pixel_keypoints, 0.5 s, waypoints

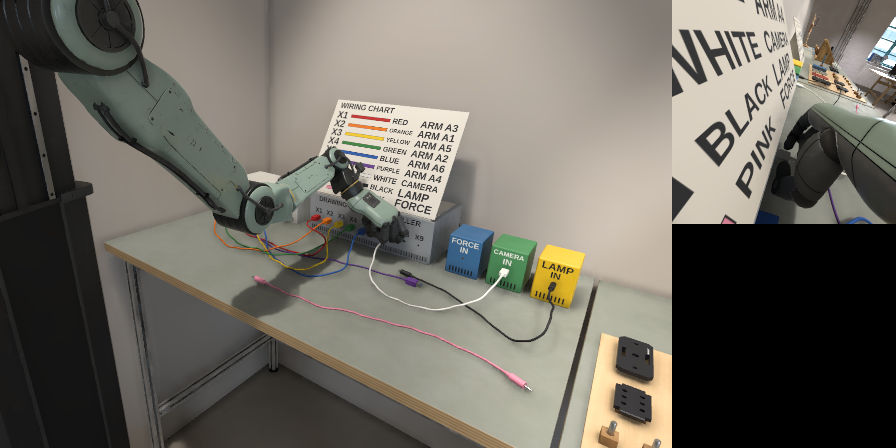R 140 48 1151, 20 82 54, 77 22 -60, 11, tips 20 35 128, 23 78 130, 8 53 78, -14 51 69. Base. Camera 493, 4 -93 -36

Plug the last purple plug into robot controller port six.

R541460483542513486554519481t501499500i500501500m500499511r500498510 B500500500
